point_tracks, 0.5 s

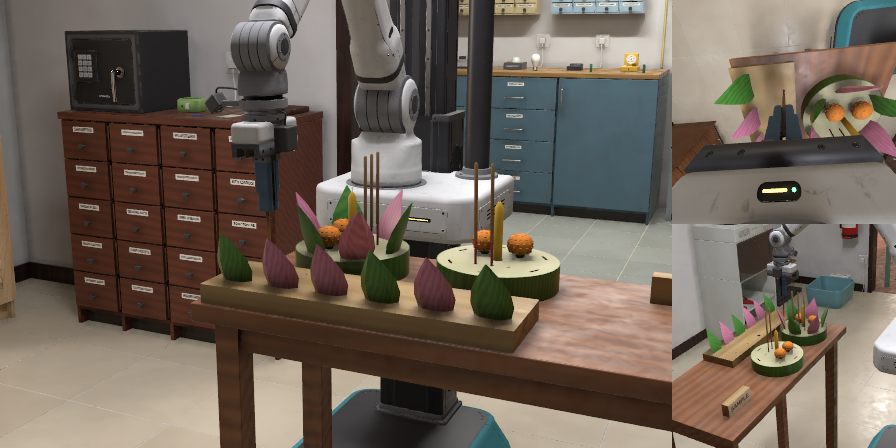R -99 -32 1249, 3 98 22, 44 -21 87, 4. Base. Camera 388, -1 -97 -23
0: (263.4, 119.5, 1.223)
1: (263.3, 202.9, 1.239)
2: (271.7, 199.8, 1.260)
base: (0.000, 0.000, 0.000)

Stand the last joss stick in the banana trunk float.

0: (272.4, 98.2, 1.208)
1: (272.8, 182.7, 1.226)
2: (279.8, 180.3, 1.243)
